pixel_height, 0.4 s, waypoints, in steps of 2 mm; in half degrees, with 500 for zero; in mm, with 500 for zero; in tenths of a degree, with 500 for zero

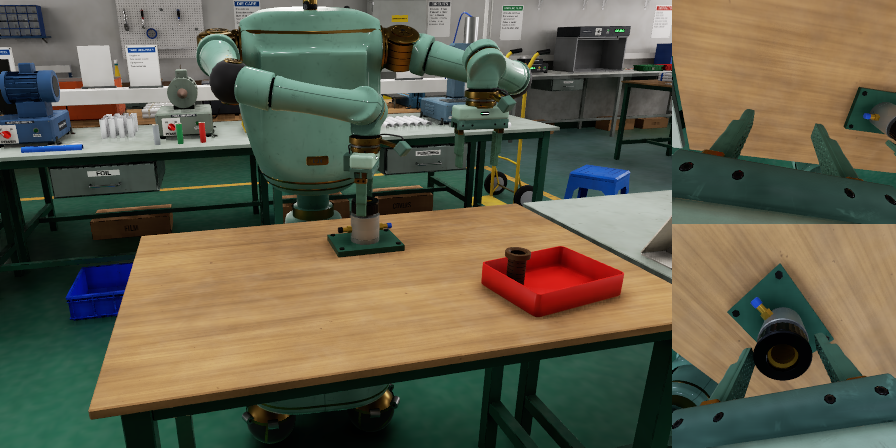R 58 347 1129, -1 100 0, -21 0 -98, 72. L 307 260 1164, 0 100 0, -99 0 -15, 70. Base. Camera 1243, 0 33 95, 100 1 0

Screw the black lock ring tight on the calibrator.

R364204448501475500500 L476160492 B500500500
